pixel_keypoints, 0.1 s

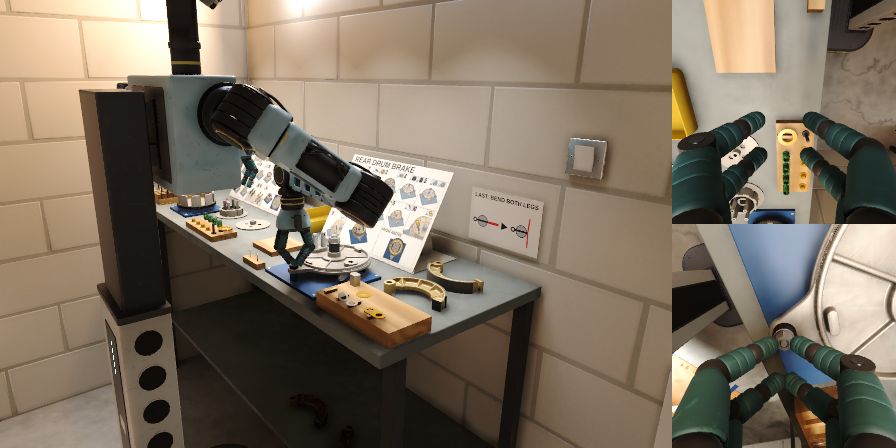R -104 92 1275, 3 98 20, 94 -10 33, 9, tips 18 -12 131, 19 13 131, -19 6 129, -19 -7 128. L -301 -127 1555, -1 96 29, -81 16 -57, 32, tips 19 24 131, 19 -24 131, -19 -24 131, -19 23 131. Base. Camera 527, 0 -96 -29

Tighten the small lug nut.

R454483500450552505458553494t500506498i500491496m500497499r500503499 L401380500395439500410436500t500501500i500500500m500499500r500501500 B500500500
